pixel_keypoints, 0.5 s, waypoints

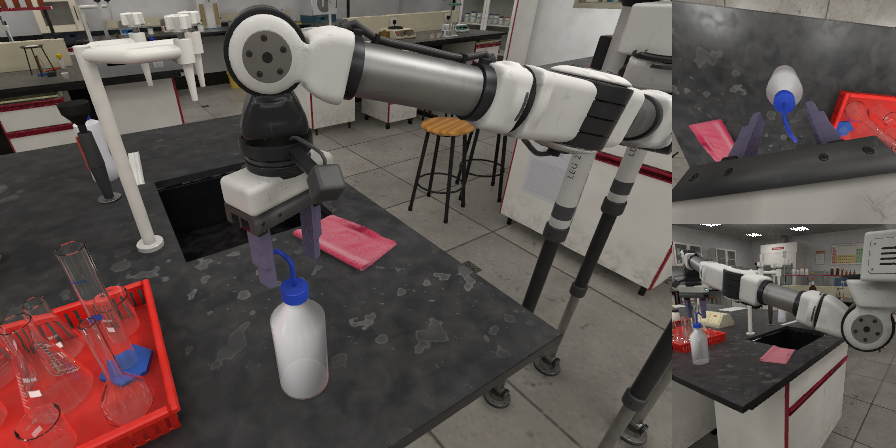R -52 43 438, 3 84 54, -66 42 -62, 58. Camera 481, -3 -85 -53

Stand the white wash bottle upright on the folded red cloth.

R448471559477577543435623559
